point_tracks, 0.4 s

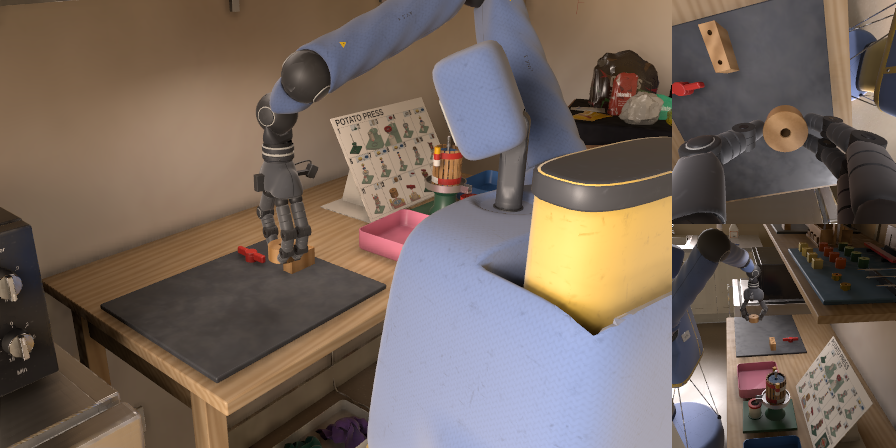R -108 43 1263, 0 93 37, 54 31 -78, 48, tips 0 -35 176, 15 35 178, -15 34 178. Base. Camera 645, 0 -93 -37
0: (278.3, 186.7, 1.219)
1: (272.2, 238.9, 1.290)
2: (288.3, 250.5, 1.237)
3: (0.000, -0.035, 0.176)
4: (0.015, 0.035, 0.178)
5: (-0.015, 0.034, 0.178)
base: (0.000, 0.000, 0.000)

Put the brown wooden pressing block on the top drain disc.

0: (309.1, 164.0, 1.266)
1: (303.5, 216.6, 1.331)
2: (317.1, 224.4, 1.290)
3: (0.000, -0.028, 0.175)
4: (0.015, 0.029, 0.177)
5: (-0.015, 0.028, 0.176)
